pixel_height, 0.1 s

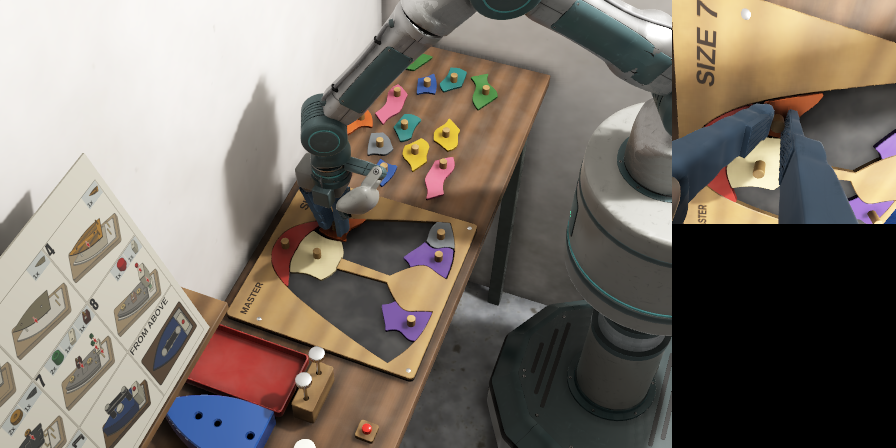R -53 1310 1049, 6 100 -2, 89 -6 -44, 13. Camera 1336, -4 78 63, 100 5 0

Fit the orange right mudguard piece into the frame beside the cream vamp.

R337224026500500500496
